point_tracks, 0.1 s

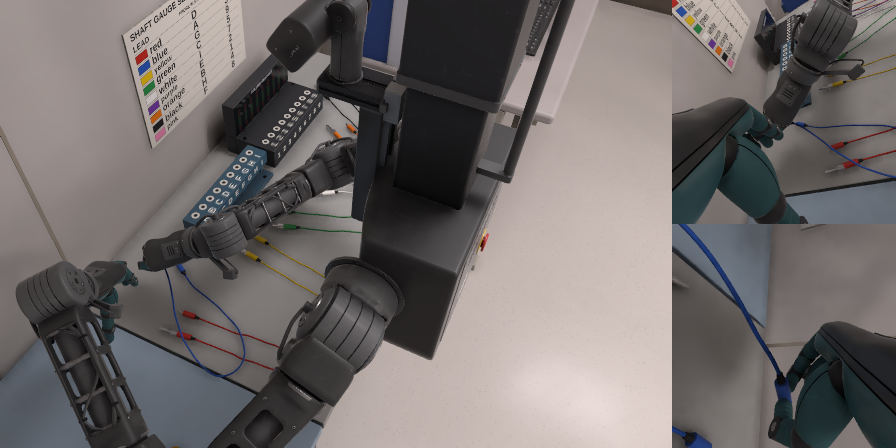R -382 72 1315, -41 3 91, -87 29 -40, 2, tips 17 34 106, 18 58 108, 7 44 63, -10 42 56. L -381 148 1074, -3 65 76, -10 75 -65, 96, tips 15 12 123, 21 -106 124, 4 -106 125, -13 -107 122. Base. Camera 1148, 3 -65 -76
0: (166.6, 257.8, 1.205)
1: (163.0, 254.9, 1.319)
2: (153.0, 258.0, 1.311)
3: (0.017, 0.034, 0.106)
4: (0.018, 0.058, 0.108)
5: (0.007, 0.044, 0.063)
6: (-0.010, 0.042, 0.056)
10: (101.9, 265.9, 0.983)
11: (108.1, 335.4, 1.036)
12: (129.6, 280.0, 1.112)
13: (0.015, 0.012, 0.123)
14: (0.021, -0.106, 0.124)
15: (0.004, -0.106, 0.125)
16: (-0.013, -0.107, 0.122)
base: (0.000, 0.000, 0.000)

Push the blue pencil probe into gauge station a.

0: (170.4, 249.4, 1.187)
1: (169.0, 254.4, 1.302)
2: (159.5, 256.3, 1.294)
3: (0.018, 0.041, 0.103)
4: (0.019, 0.050, 0.104)
5: (0.007, 0.045, 0.063)
10: (102.2, 266.1, 0.983)
11: (108.3, 335.6, 1.036)
12: (129.9, 280.2, 1.112)
